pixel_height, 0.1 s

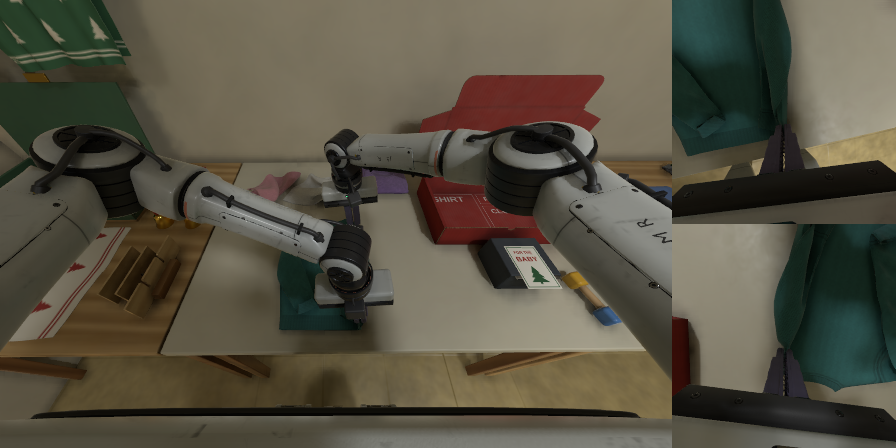R 55 504 407, 15 99 0, -99 15 0, 3. L 53 510 164, 15 99 0, 99 -15 0, 3. Base. Head 0 50. Camera 549, 0 77 64, 100 0 0

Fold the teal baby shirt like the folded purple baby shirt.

R350228040500500494497 L355315036499500495499 B500500500 E500500
